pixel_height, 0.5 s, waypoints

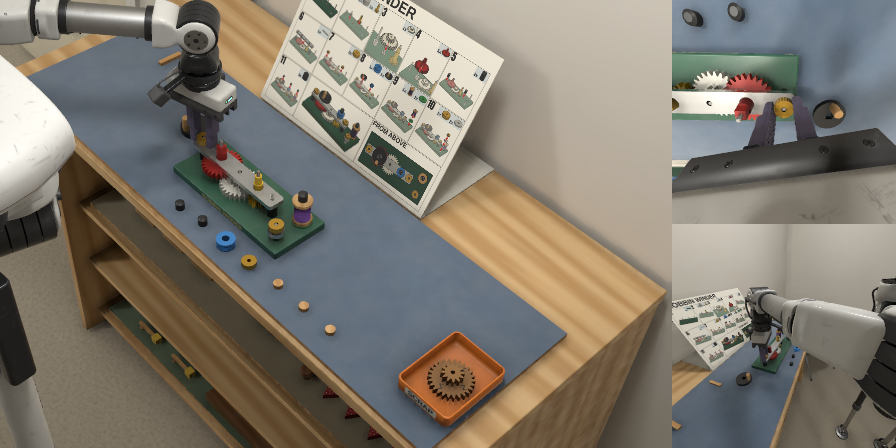R -165 1160 1312, 0 100 0, -84 0 54, 23. Base. Camera 1235, 4 72 69, 100 -5 0

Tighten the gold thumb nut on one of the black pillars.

R203135075500532500477 B499500500
